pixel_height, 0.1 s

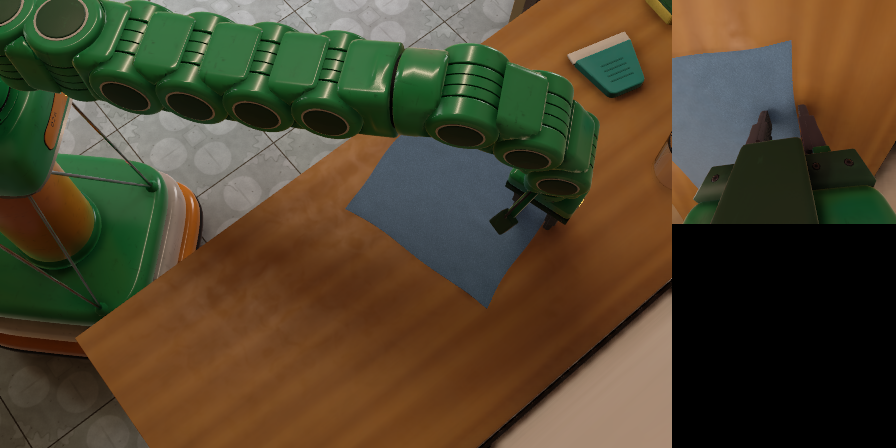R 251 1048 449, 6 99 9, 79 1 -61, 40. Camera 1073, -3 92 38, 100 4 0

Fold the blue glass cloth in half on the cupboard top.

R537210020501500498500
